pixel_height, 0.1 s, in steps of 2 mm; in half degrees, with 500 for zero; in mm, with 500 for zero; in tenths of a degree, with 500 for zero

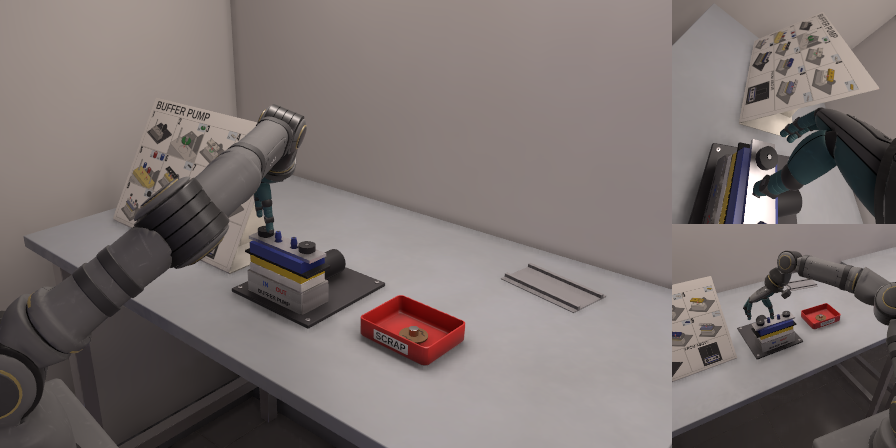R -127 461 1139, 0 100 0, -28 0 96, 66, tips 13 -1 105, 17 77 107, 4 77 105. Base. Camera 1459, 0 38 92, 100 0 0

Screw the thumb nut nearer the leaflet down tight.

R265221495501500500485t500510500i501496498m500489500 B500500500
